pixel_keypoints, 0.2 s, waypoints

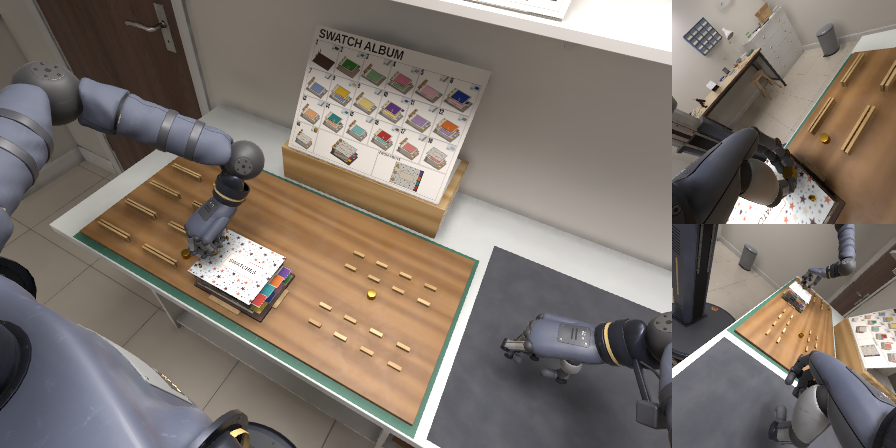R 328 244 641, -4 65 76, -88 -39 29, 17, tips 17 24 107, 17 69 107, 6 43 74, -10 40 66, -21 39 60. L -265 49 812, -2 66 75, 79 -45 42, 11, tips 16 -33 124, 24 -59 125, 5 -59 125, -10 -42 56, -22 -42 51. Base. Camera 748, 3 -65 -76

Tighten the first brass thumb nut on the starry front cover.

R724667498703722497677704500t500499500i500501501m500501498r500500499l500500499 L362476498380532493371534505t501483494i498507498m500507497r500500500l500500500 B500500500
